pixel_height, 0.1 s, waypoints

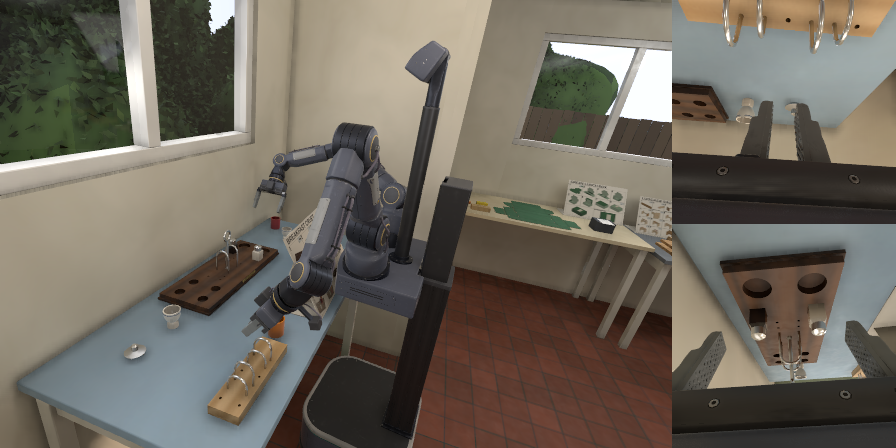R -250 537 1449, -17 82 -55, 95 0 -30, 107. L -140 548 661, -59 79 19, -31 0 -95, 19. Base. Camera 721, 4 37 93, 99 -11 0

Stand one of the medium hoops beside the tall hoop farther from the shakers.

R266207184 L260342156500500499500 B501500500
